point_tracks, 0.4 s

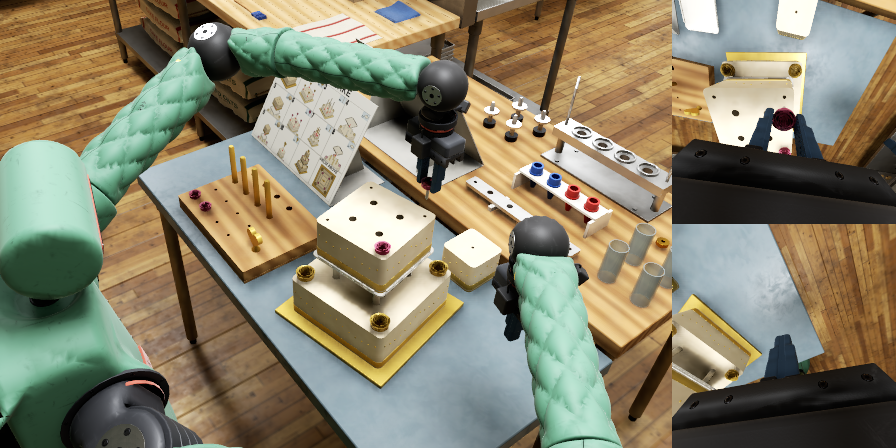R 304 186 1135, -1 75 66, 36 62 -69, 0. L 181 -83 1279, -2 75 66, 58 55 -60, 29. Base. Camera 1151, 1 -75 -66
0: (525.7, 283.5, 1.055)
1: (508.2, 327.0, 1.142)
2: (514.5, 335.6, 1.128)
10: (435.5, 128.0, 1.200)
11: (436.5, 186.7, 1.265)
12: (419.7, 173.9, 1.294)
base: (0.000, 0.000, 0.000)

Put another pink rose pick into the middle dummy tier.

0: (524.8, 282.7, 1.055)
1: (507.5, 326.3, 1.142)
2: (513.8, 334.9, 1.128)
10: (434.1, 138.9, 1.215)
11: (434.3, 195.3, 1.282)
12: (420.4, 184.6, 1.307)
